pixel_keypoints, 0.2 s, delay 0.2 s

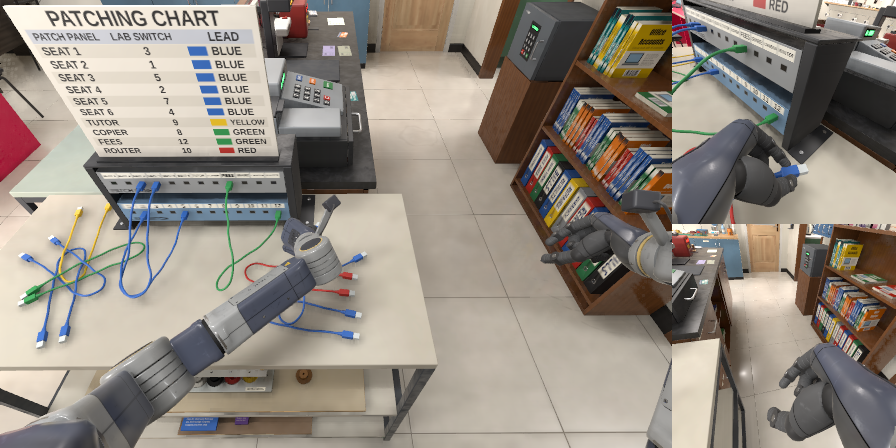R 371 43 554, -45 37 81, 53 -62 58, 15, tips 15 25 124, 15 68 125, 6 43 74, -10 40 66, -22 39 59. L -55 16 799, 34 3 94, 88 35 -32, 1, tips 15 -37 124, 16 -60 125, 7 -45 63, -10 -43 56, -22 -42 51. Base. Head 0 47. Camera 1494, 0 -68 -73

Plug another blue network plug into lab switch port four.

R797497500712546500715526500t500500500i500499500m500500500r500500500l500500500 L416482426446488441441484437t502474489i504524490m500500500r500499500l500500500 B500500500 E499500
